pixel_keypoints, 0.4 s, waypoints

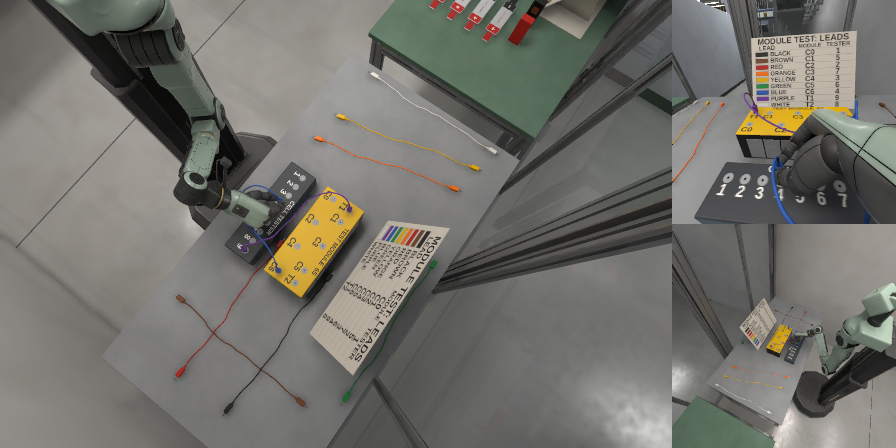R -177 -68 1219, 45 -23 86, 68 72 -16, 0, tips 17 42 148, 22 69 150, 8 55 75, -13 52 67. Base. Camera 1289, 0 -22 -98

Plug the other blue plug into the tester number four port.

R416477511439463510442467511t505517495i502483494m500500499r500500499 B500500500
